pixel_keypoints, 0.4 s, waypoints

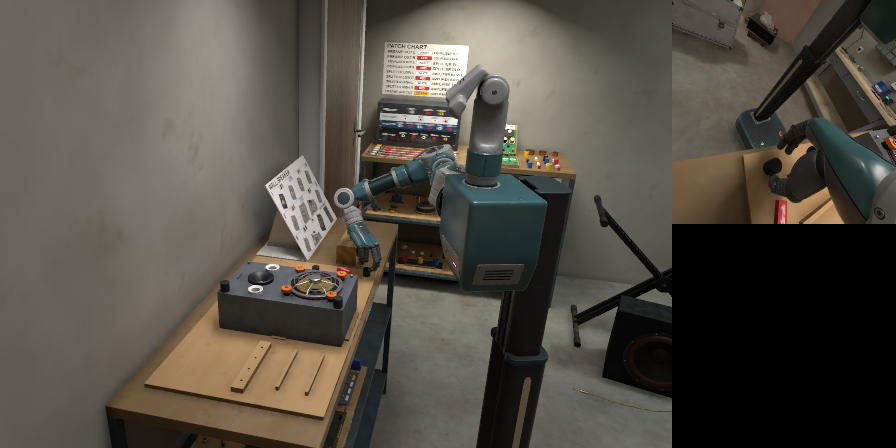R 102 131 1777, -2 93 37, 59 31 -74, 40, tips 15 19 124, 24 74 126, 7 74 125, -10 40 66, -22 39 59. Base. Camera 836, 2 -93 -37

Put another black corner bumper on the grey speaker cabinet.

R531517504523561504535571504t500500500m500501501r500500500l501500499 B500500500
